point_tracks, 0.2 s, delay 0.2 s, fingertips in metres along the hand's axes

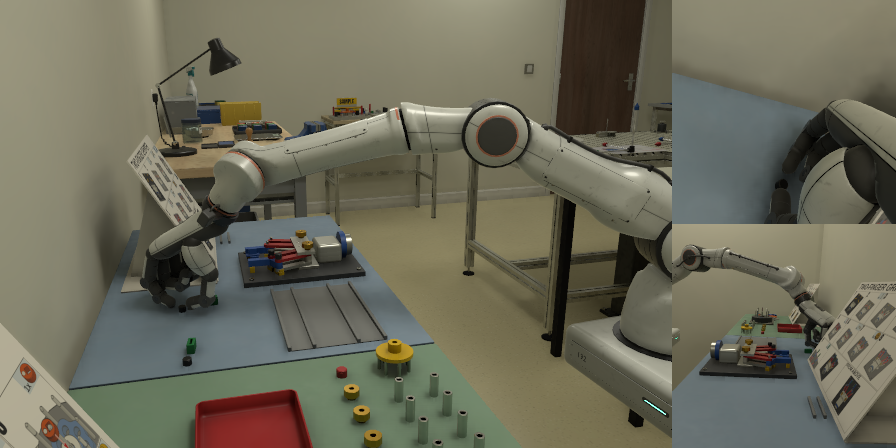R -284 156 1069, 2 97 26, -95 -6 29, 10, tips 24 44 154, 25 89 157, 9 62 105, -14 57 94, -30 55 84. Base. Camera 1264, -2 -96 -28
0: (175.5, 245.4, 1.038)
1: (188.6, 308.3, 1.065)
2: (174.3, 306.6, 1.074)
3 thumb: (0.024, 0.044, 0.154)
4 index: (0.025, 0.089, 0.157)
5 middle: (0.009, 0.062, 0.105)
6 ring: (-0.014, 0.057, 0.094)
7 little: (-0.030, 0.055, 0.084)
base: (0.000, 0.000, 0.000)

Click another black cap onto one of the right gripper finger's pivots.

0: (175.3, 250.0, 1.040)
1: (188.2, 312.7, 1.067)
2: (173.7, 310.9, 1.076)
4 index: (0.025, 0.089, 0.156)
